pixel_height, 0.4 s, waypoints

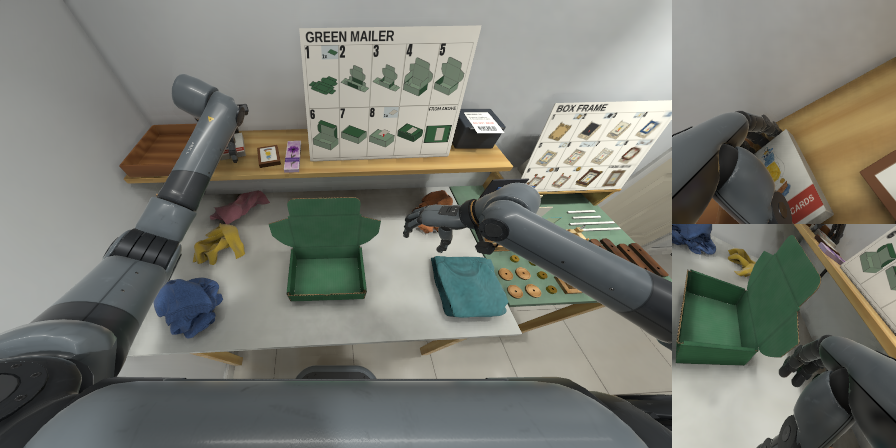R 238 510 331, 0 100 0, -80 0 60, 75, tips 17 1 124, 28 92 125, 6 92 125, -17 92 121. L -319 413 617, -1 100 2, 30 2 -95, 96, tips 16 22 117, 30 -115 118, 6 -115 120, -19 -116 116. Base. Head 0 53. Camera 715, 0 80 60, 100 0 0

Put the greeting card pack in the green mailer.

R423238205500500500501t500500500i500500500m500500500r500500500 L233144304500500500500t500490505i499505503m500510504r502514505 B500500500
